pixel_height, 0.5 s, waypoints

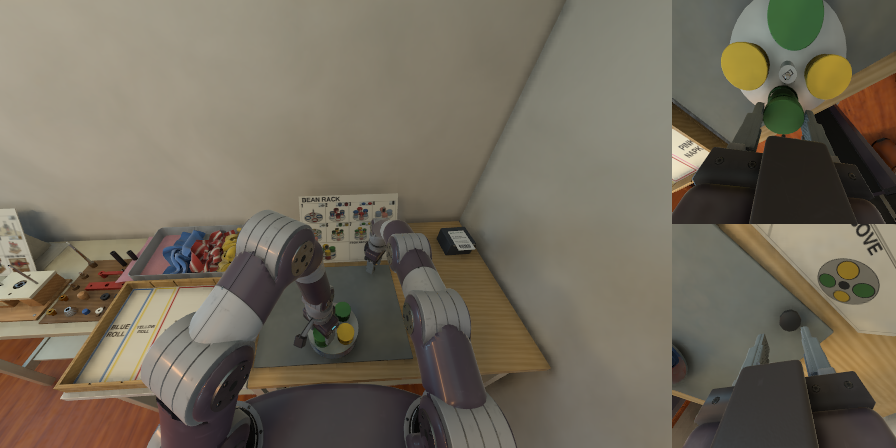R 154 797 588, 0 100 0, 60 0 80, 48. L -43 741 299, 0 100 0, 74 0 -67, 55. Base. Camera 864, 0 69 72, 100 0 0

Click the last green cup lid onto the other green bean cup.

R373265067 L321336122500500500490 B516500500
